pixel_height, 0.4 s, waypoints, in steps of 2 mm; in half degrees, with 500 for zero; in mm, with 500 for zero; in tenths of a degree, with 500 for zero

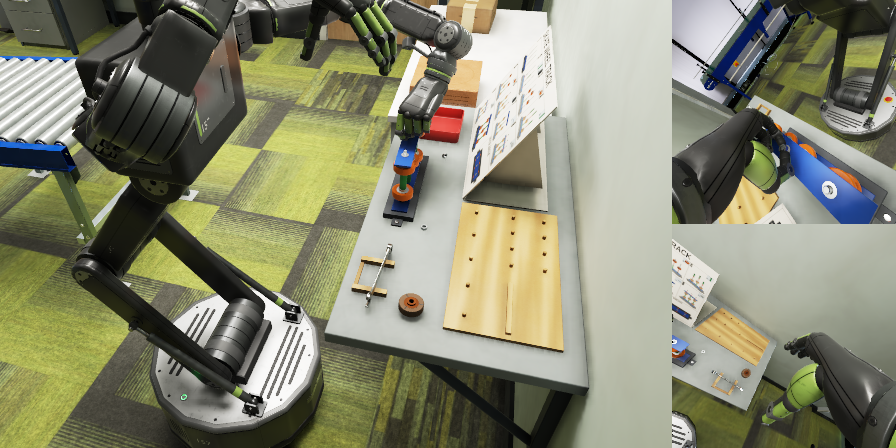R 4 318 708, 0 100 0, 96 0 -27, 96, tips 15 -12 123, 21 106 124, 4 106 125, -13 107 122, -28 104 102. L 150 656 1020, 0 100 0, 68 0 73, 1, tips 17 -35 106, 18 -57 107, 7 -45 63, -10 -43 56, -22 -41 51. Base. Camera 1599, -2 67 75, 100 3 0

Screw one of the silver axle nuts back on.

R345055641 L409137472500609499499t501493497i501507497m500500501r500500500l500500500 B500500500
